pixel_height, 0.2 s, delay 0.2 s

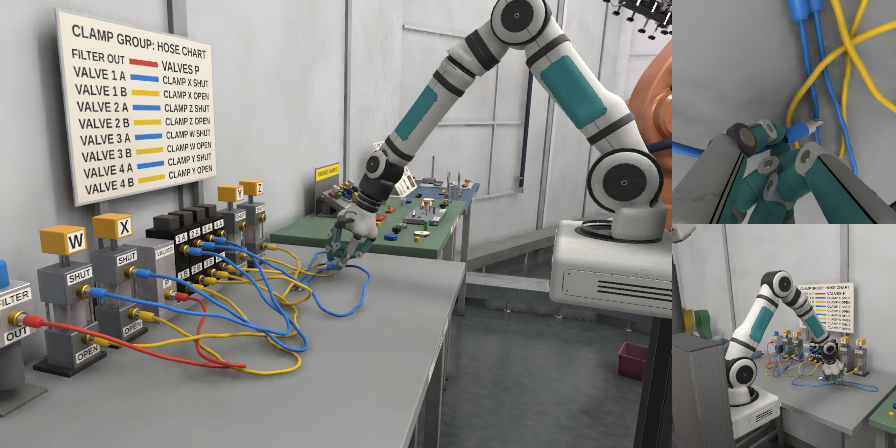R 11 354 1180, -40 91 7, -10 -12 99, 16, tips 0 -14 149, -20 6 93, 17 23 147, -5 2 148, 12 4 124. Base. Camera 393, 0 22 98, 100 -1 0

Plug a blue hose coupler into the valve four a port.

R338263032500500500485t500507497i500500500m500500500r503495497l501501498
